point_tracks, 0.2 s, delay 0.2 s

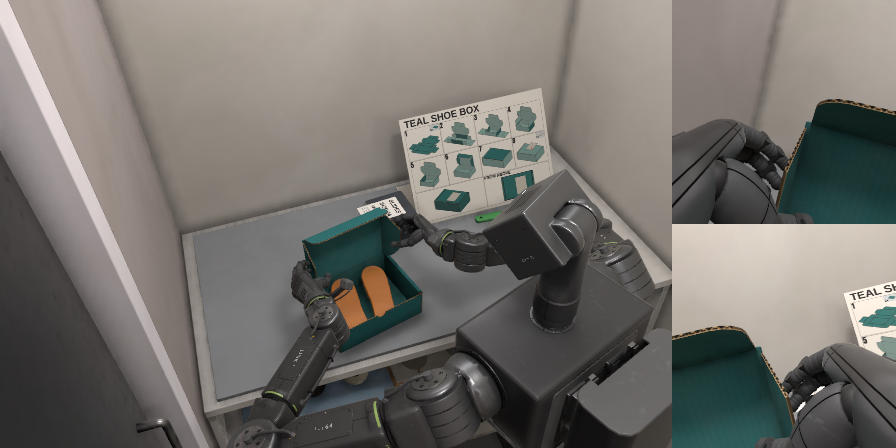R 139 26 1462, -82 30 49, 1 -85 53, 35, tips 13 17 104, 17 68 104, 3 61 104, -10 59 102, -24 61 92. L -41 107 1397, 30 -23 93, 88 43 -18, 35, tips 13 -17 104, 18 -69 105, 3 -59 105, -10 -59 102, -23 -62 92. Base. Camera 1203, -9 -74 -67
0: (439.9, 218.9, 1.403)
1: (394.4, 244.4, 1.448)
2: (393.4, 224.3, 1.477)
3: (0.013, 0.017, 0.104)
4: (0.017, 0.068, 0.104)
5: (0.003, 0.061, 0.104)
6: (-0.010, 0.059, 0.102)
7: (-0.024, 0.061, 0.092)
10: (297.6, 288.1, 1.286)
11: (327.3, 276.2, 1.392)
12: (306.0, 265.3, 1.402)
13: (0.013, -0.017, 0.104)
14: (0.018, -0.069, 0.105)
15: (0.003, -0.059, 0.105)
16: (-0.010, -0.059, 0.102)
17: (-0.023, -0.062, 0.092)
base: (0.000, 0.000, 0.000)

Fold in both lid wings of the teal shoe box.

0: (437.5, 217.2, 1.402)
1: (392.7, 244.3, 1.443)
2: (391.2, 225.9, 1.473)
4: (0.019, 0.063, 0.104)
5: (0.003, 0.062, 0.105)
6: (-0.011, 0.061, 0.102)
7: (-0.023, 0.063, 0.092)
10: (298.4, 284.9, 1.286)
11: (329.6, 274.8, 1.390)
12: (309.1, 264.4, 1.402)
13: (0.013, -0.018, 0.105)
14: (0.017, -0.065, 0.105)
15: (0.003, -0.061, 0.105)
16: (-0.011, -0.061, 0.103)
17: (-0.023, -0.063, 0.091)
